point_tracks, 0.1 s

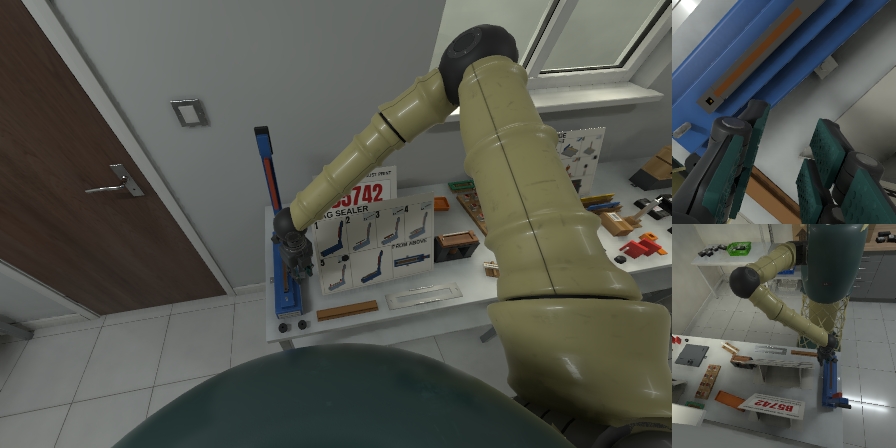R -111 152 824, 1 66 75, 76 -49 42, 32. Base. Head -8 49. Camera 848, 0 -65 -76
0: (295.3, 249.0, 0.733)
1: (293.1, 275.8, 0.813)
2: (306.4, 266.5, 0.835)
base: (0.000, 0.000, 0.000)
head: (-0.132, 0.857)

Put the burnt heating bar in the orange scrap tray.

0: (285.3, 241.8, 0.746)
1: (282.9, 267.3, 0.829)
2: (298.0, 261.3, 0.844)
head: (-0.134, 0.854)
